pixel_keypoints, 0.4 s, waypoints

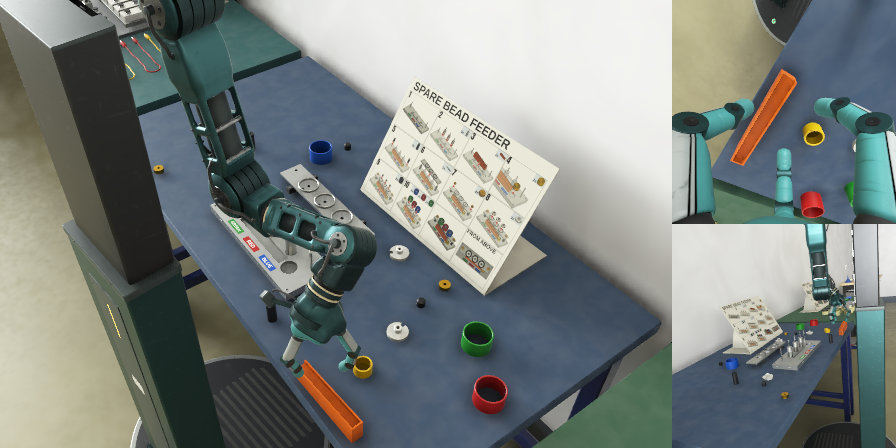R -29 235 1200, 1 73 69, 78 -43 45, 74, tips 0 -45 152, 39 23 153, -39 22 153. Base. Camera 1078, -1 -73 -69

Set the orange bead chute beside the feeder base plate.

R480686512460768511503724511t500500500i501500500m500500500
